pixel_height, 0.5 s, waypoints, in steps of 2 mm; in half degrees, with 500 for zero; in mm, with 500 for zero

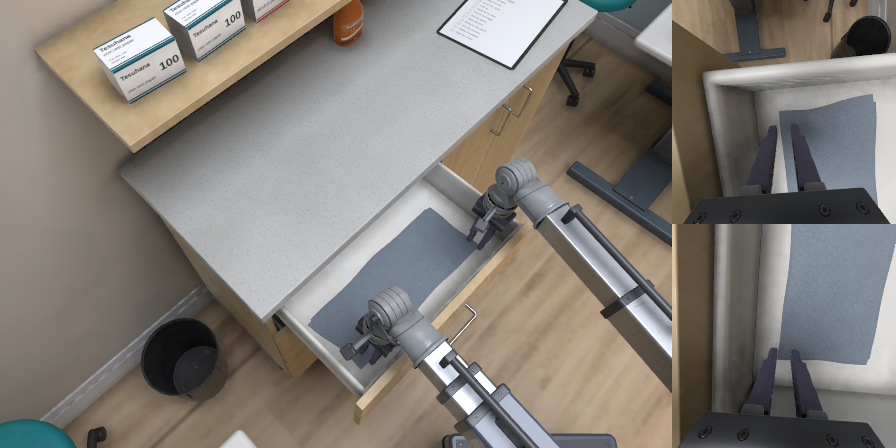R 317 1093 522, -11 99 -12, -71 0 71, 19. L 57 1093 257, -11 99 -11, -71 0 71, 19. Camera 1865, -1 89 46, 100 1 0

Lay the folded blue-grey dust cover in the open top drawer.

R488216445499500501500 L370339445499500501500
